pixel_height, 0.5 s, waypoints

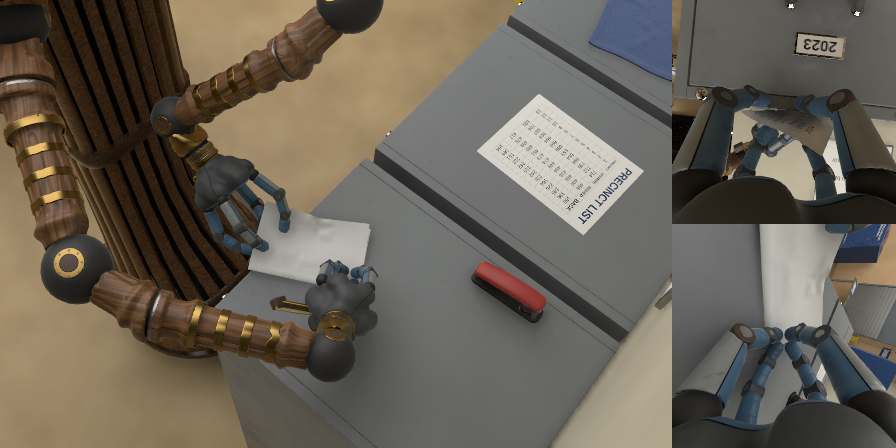R 71 1339 586, 14 65 74, 78 -54 33, 12, tips 0 -16 178, 15 0 179, 0 16 179, -15 0 179. L -91 1346 678, 61 52 -60, 14 68 72, 54, tips 0 33 179, 40 0 179, 0 -40 179, -40 0 179. Camera 1362, 3 89 46, 100 -4 0

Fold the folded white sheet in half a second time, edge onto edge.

R347280016500500501511t500489505i501500501m500500501r487495505 L264235016497499503479t500488500i489500500m500511500r510500500
